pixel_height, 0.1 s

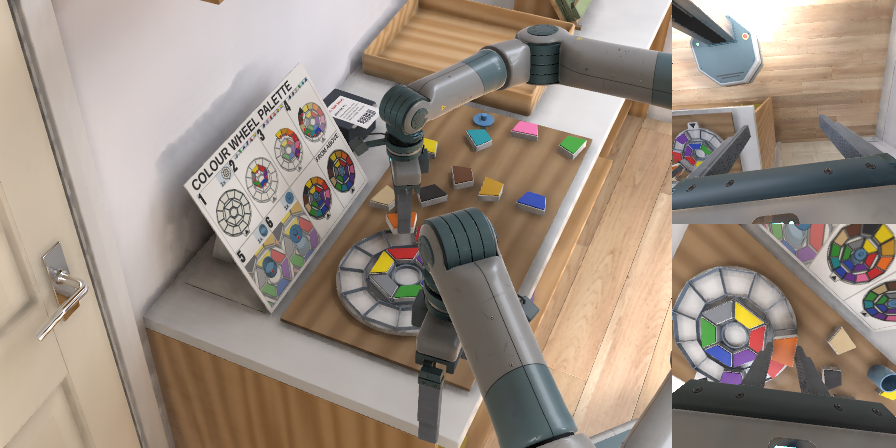R 96 1222 1320, 1 100 0, -6 0 100, 40. L 114 969 723, 0 100 0, -38 0 -93, 128. Base. Camera 1302, -2 68 73, 100 3 0

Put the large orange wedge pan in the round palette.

R399223067500499501491 L445388333 B500500500
